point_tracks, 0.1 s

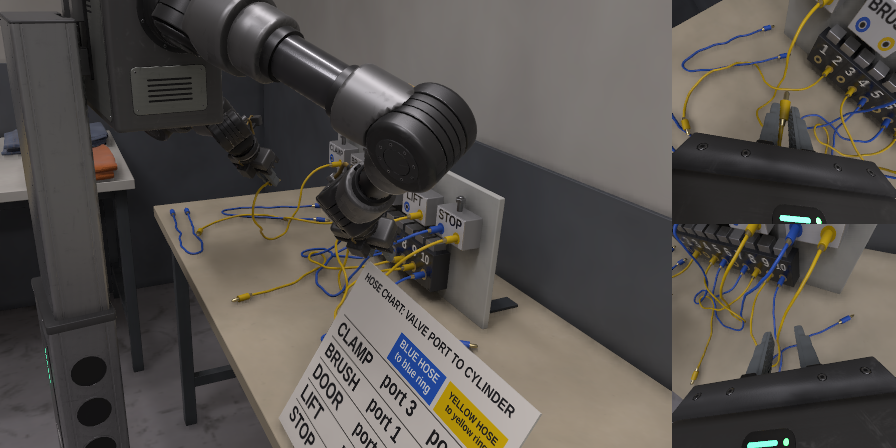R 83 53 1202, 33 44 84, 87 21 -45, 30. L -163 -111 1587, 36 48 80, 83 23 -51, 14. Base. Camera 687, 3 -93 -37
0: (360.3, 223.2, 1.102)
1: (367.4, 248.1, 1.213)
2: (390.9, 254.1, 1.191)
10: (247.4, 151.6, 1.491)
11: (275.2, 180.1, 1.579)
12: (264.7, 177.4, 1.596)
base: (0.000, 0.000, 0.000)

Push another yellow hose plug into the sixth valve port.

0: (360.4, 223.2, 1.102)
1: (367.4, 248.1, 1.213)
2: (391.0, 254.1, 1.191)
10: (260.1, 160.4, 1.459)
11: (288.1, 189.8, 1.544)
12: (282.3, 187.8, 1.556)
